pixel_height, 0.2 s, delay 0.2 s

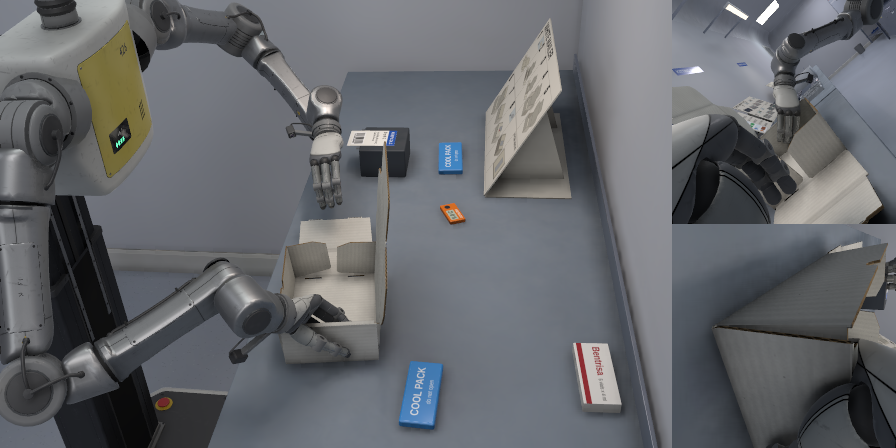R -65 959 1035, 74 66 -13, 1 18 98, 6, tips 17 38 133, 24 61 133, 6 60 133, -11 60 130. L -92 913 1446, 9 88 -47, 5 47 88, 40, tips 14 -23 134, 25 -79 135, 7 -79 135, -11 -79 131. Base. Camera 988, -5 56 83, 100 8 0

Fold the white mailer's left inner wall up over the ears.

R344350019500499495494t501513496i499497499m500499500r500501500 L329222034495502512499t500500500i500500500m500500500r500500500 B500500500
